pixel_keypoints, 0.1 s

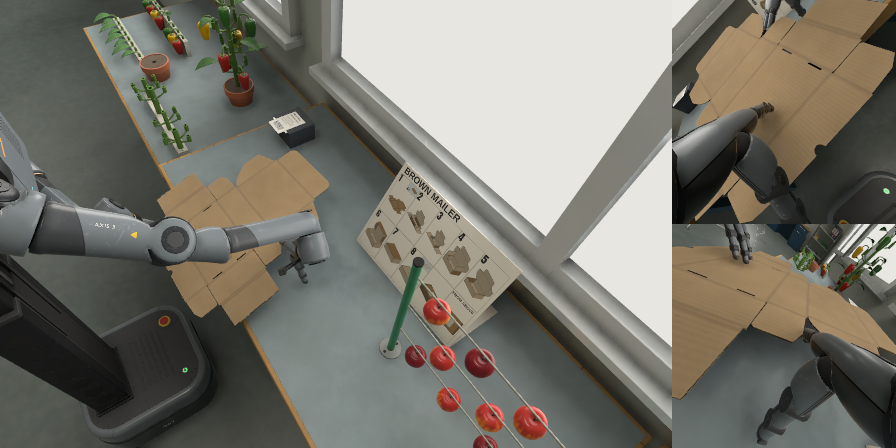R -119 120 1253, 1 63 78, -47 -68 56, 96, tips 17 -13 122, 33 143 96, 6 152 101, -22 144 97. L -517 87 1272, -14 64 75, -90 24 -37, 96, tips 15 30 114, 33 -143 96, 6 -154 99, -22 -144 97. Base. Camera 1895, 2 -60 -80

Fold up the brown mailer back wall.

R456522500t500500500i500500500m500499502r501500501 L334493498318539495358524499t500500500i500499499m500500501r500500500 B500500500
